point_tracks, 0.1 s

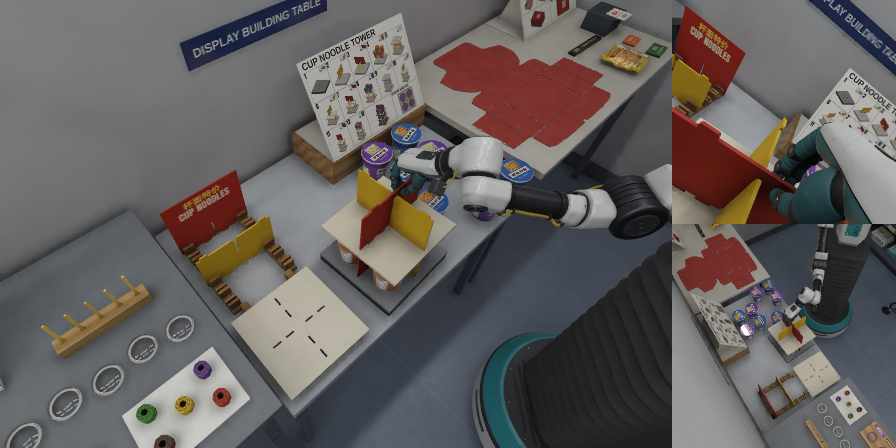R 151 -81 933, -17 51 84, -72 -65 25, 0, tips 15 39 124, 23 53 125, 6 53 125, -10 43 56, -22 42 51. Base. Camera 975, 0 -60 -80
0: (418.1, 153.5, 0.832)
1: (403.7, 190.5, 0.931)
2: (397.1, 185.1, 0.936)
3: (0.015, 0.039, 0.124)
4: (0.023, 0.053, 0.125)
5: (0.006, 0.053, 0.125)
6: (-0.010, 0.043, 0.056)
7: (-0.022, 0.042, 0.051)
base: (0.000, 0.000, 0.000)

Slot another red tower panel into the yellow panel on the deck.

0: (418.2, 155.2, 0.835)
1: (403.4, 191.6, 0.934)
2: (396.9, 186.1, 0.939)
3: (0.016, 0.055, 0.118)
4: (0.022, 0.047, 0.122)
5: (0.006, 0.048, 0.122)
6: (-0.010, 0.044, 0.056)
7: (-0.021, 0.041, 0.052)
